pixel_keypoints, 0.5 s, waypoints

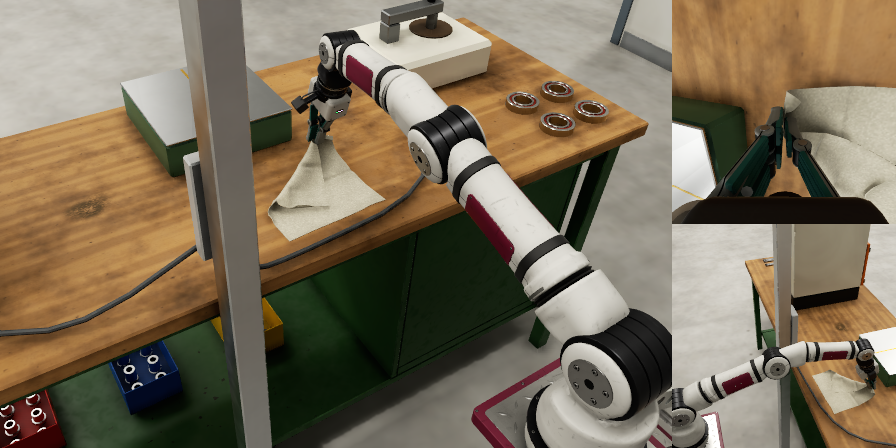R -39 -195 1446, -20 54 82, 52 76 -38, 3. Camera 1775, 3 -75 -66

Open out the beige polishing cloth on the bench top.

R490327519475371520481386519
